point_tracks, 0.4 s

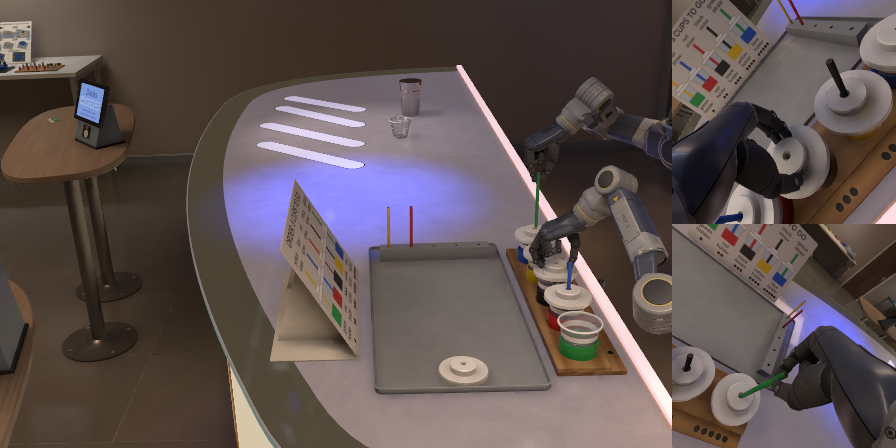R 505 -119 1962, -3 92 39, -100 -4 3, 0, tips 15 37 124, 17 55 126, 6 44 64, -11 42 57, -22 41 52. L 505 88 1805, 4 92 39, 94 10 -33, 45, tips 15 -15 125, 24 -75 126, 6 -76 126, -10 -42 57, -22 -42 52. Base. Camera 917, -4 -92 -39
0: (543.0, 129.2, 1.916)
1: (540.8, 175.7, 1.962)
2: (532.8, 175.4, 1.963)
3: (0.015, 0.037, 0.124)
4: (0.017, 0.055, 0.126)
5: (0.006, 0.044, 0.064)
6: (-0.011, 0.042, 0.057)
7: (-0.022, 0.041, 0.052)
10: (558.0, 213.1, 1.759)
11: (568.9, 262.9, 1.795)
12: (539.7, 259.6, 1.816)
13: (0.015, -0.015, 0.125)
14: (0.024, -0.075, 0.126)
15: (0.006, -0.076, 0.126)
16: (-0.010, -0.042, 0.057)
17: (-0.022, -0.042, 0.052)
base: (0.000, 0.000, 0.000)

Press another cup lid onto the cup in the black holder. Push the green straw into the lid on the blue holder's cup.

0: (542.8, 131.2, 1.917)
1: (540.6, 177.6, 1.963)
2: (532.6, 177.3, 1.964)
3: (0.017, 0.045, 0.121)
4: (0.017, 0.047, 0.124)
6: (-0.011, 0.043, 0.057)
7: (-0.021, 0.041, 0.052)
10: (558.1, 215.2, 1.760)
11: (566.0, 264.6, 1.798)
12: (542.9, 262.0, 1.815)
13: (0.015, -0.023, 0.124)
14: (0.023, -0.071, 0.125)
15: (0.006, -0.072, 0.125)
16: (-0.010, -0.043, 0.057)
17: (-0.021, -0.042, 0.052)
